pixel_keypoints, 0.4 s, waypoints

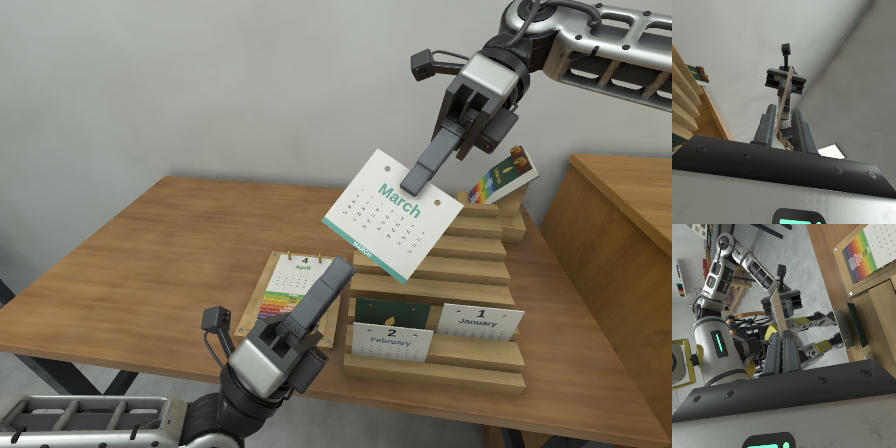R 83 -42 329, -61 79 -4, 17 18 97, 1. L 5 50 323, 62 -78 7, -15 -21 -97, 22. Base. Head -21 37. Camera 476, 0 -80 -60

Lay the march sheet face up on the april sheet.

R642309500575433503573440490 L452669508521528502525536502 B500500500 E501500
